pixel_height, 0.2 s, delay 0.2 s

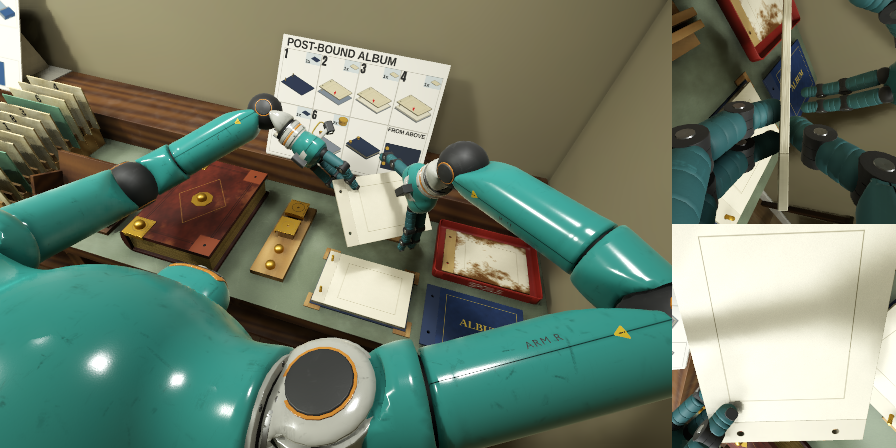R 157 494 546, -22 82 53, 28 58 -77, 126, tips 0 -96 131, 12 97 133, -12 96 133. L 69 484 580, 80 46 -39, 21 -82 -54, 0, tips 0 8 145, 12 -8 146, -12 -8 146. Base. Camera 676, 5 72 69, 100 -7 0

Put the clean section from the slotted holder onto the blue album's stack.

R382205157500501502500t500506505i500494503m500494504 L350184193500500500500t500477485i500519490m500519490 B500500500
